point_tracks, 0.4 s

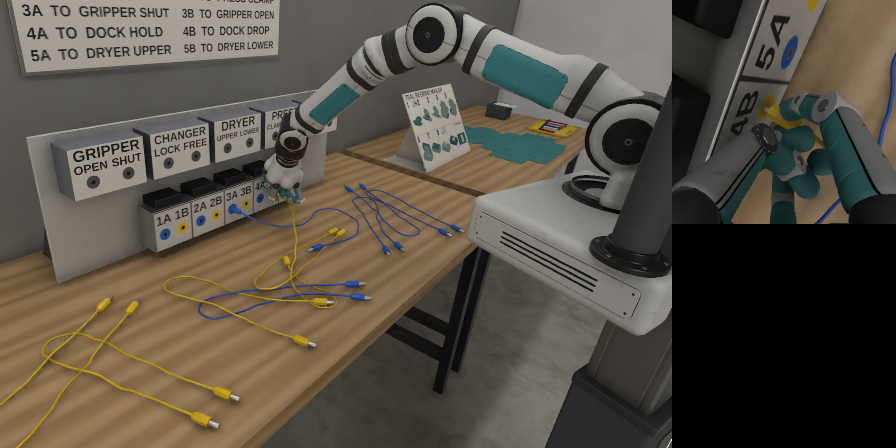R -161 -84 1308, -25 53 81, 25 85 -47, 29, tips 0 29 99, 11 -6 144, 16 22 108, -8 9 145, 14 5 118. Base. Camera 593, 9 -89 -45
0: (284.3, 165.7, 1.211)
1: (275.3, 185.6, 1.320)
2: (278.8, 200.1, 1.297)
3: (0.000, 0.029, 0.099)
4: (0.011, -0.006, 0.144)
5: (0.016, 0.022, 0.108)
6: (-0.008, 0.009, 0.145)
7: (0.014, 0.005, 0.118)
base: (0.000, 0.000, 0.000)

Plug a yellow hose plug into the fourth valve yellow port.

0: (284.5, 165.8, 1.212)
1: (275.8, 186.4, 1.320)
2: (278.9, 199.4, 1.299)
3: (0.000, 0.028, 0.100)
4: (0.001, -0.001, 0.136)
6: (-0.001, 0.000, 0.137)
7: (0.016, 0.005, 0.116)
